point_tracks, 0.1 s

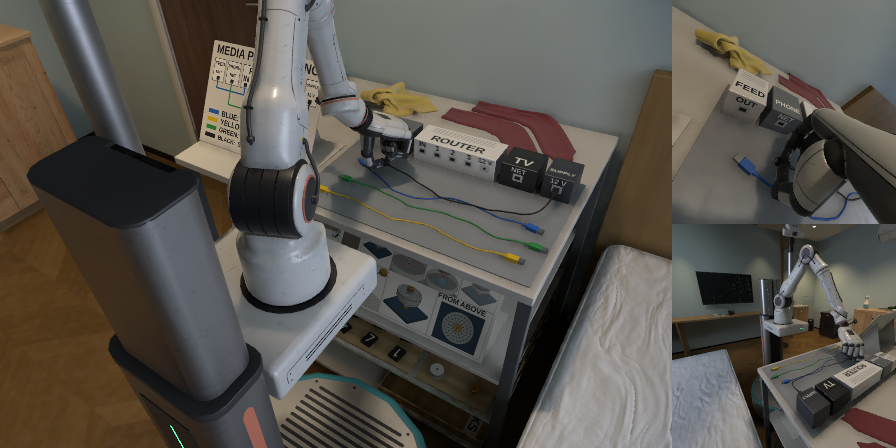R 133 -159 1376, 11 74 66, 83 -44 35, 1, tips 24 50 154, 26 81 157, 9 64 92, -15 60 81, -31 59 74. Base. Camera 797, -8 -76 -65
0: (382.1, 125.8, 1.297)
1: (381.3, 165.9, 1.373)
2: (387.5, 162.7, 1.380)
3: (0.024, 0.050, 0.154)
4: (0.026, 0.081, 0.157)
5: (0.009, 0.064, 0.092)
6: (-0.015, 0.060, 0.081)
7: (-0.031, 0.059, 0.074)
base: (0.000, 0.000, 0.000)

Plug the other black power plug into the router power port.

0: (381.9, 122.3, 1.291)
1: (381.2, 162.7, 1.367)
2: (387.1, 159.7, 1.374)
3: (0.025, 0.053, 0.153)
4: (0.027, 0.078, 0.155)
5: (0.009, 0.063, 0.092)
6: (-0.014, 0.060, 0.081)
7: (-0.030, 0.058, 0.075)
